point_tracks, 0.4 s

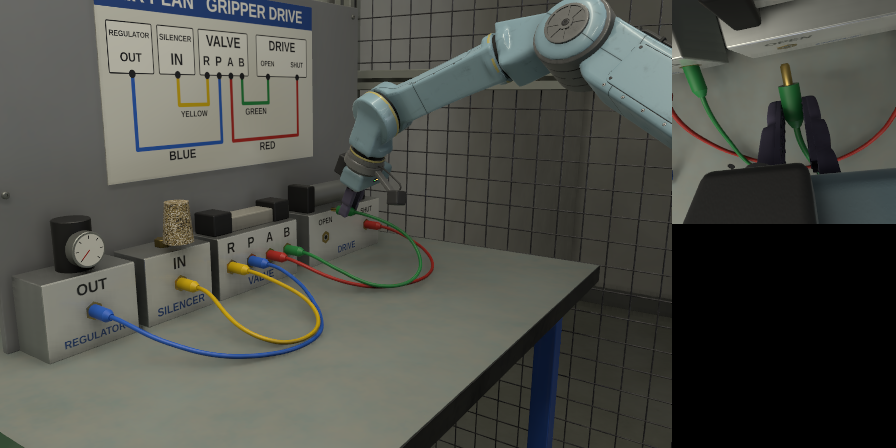R 19 -27 1111, -30 80 51, 57 -28 77, 15. Base. Camera 324, 0 -98 -21
0: (367.3, 150.4, 1.049)
1: (340.0, 210.5, 1.097)
2: (350.9, 205.4, 1.124)
base: (0.000, 0.000, 0.000)

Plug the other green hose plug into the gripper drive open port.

0: (367.9, 159.8, 1.053)
1: (343.0, 218.0, 1.107)
2: (349.3, 215.0, 1.123)
